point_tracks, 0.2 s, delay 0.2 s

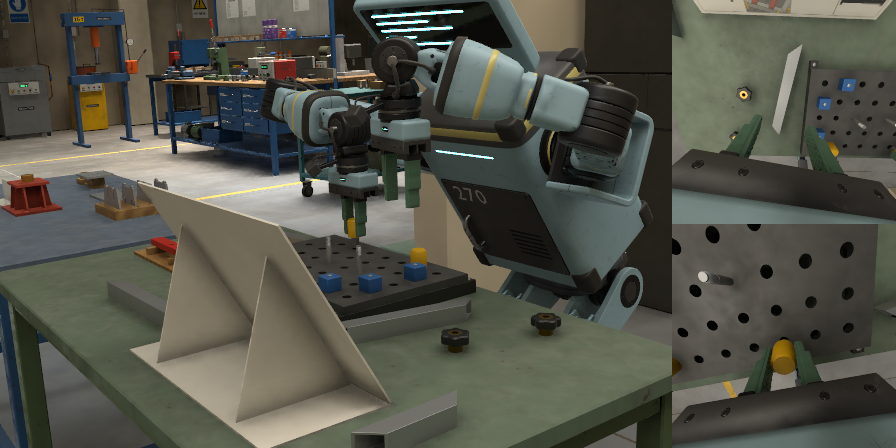R 39 11 1678, 5 97 22, -57 -15 81, 29. L 102 -43 1270, 5 97 22, -39 -19 90, 60. Base. Camera 465, -5 -97 -22
0: (351.4, 170.4, 1.652)
1: (361.1, 230.1, 1.658)
2: (346.9, 226.3, 1.698)
10: (398.2, 117.8, 1.243)
11: (388.9, 191.3, 1.306)
12: (413.0, 199.3, 1.234)
base: (0.000, 0.000, 0.000)

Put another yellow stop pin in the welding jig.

0: (351.3, 176.1, 1.654)
1: (356.7, 234.5, 1.672)
2: (351.0, 232.9, 1.688)
10: (398.3, 117.7, 1.243)
11: (389.0, 191.2, 1.306)
12: (413.0, 199.2, 1.234)
